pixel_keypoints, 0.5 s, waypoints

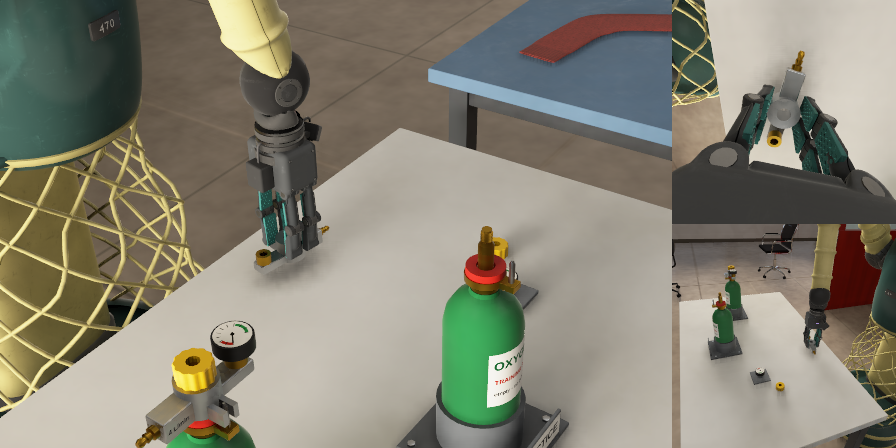R -63 14 1360, 6 83 56, 67 38 -64, 37. Camera 820, -5 -83 -56

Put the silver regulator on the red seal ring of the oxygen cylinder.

R443359482445473474456481491
